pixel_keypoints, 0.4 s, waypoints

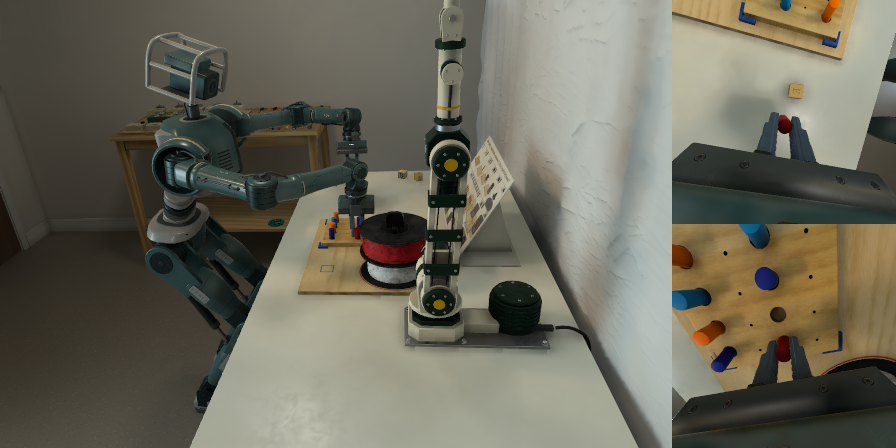R 68 27 1627, 5 90 43, 99 -1 -10, 17. L 62 -186 1895, 3 99 10, -99 2 12, 16. Base. Camera 786, -6 -90 -44

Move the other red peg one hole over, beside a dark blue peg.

R519439490517492490523492491 L515375500513424499519423501 B500500500
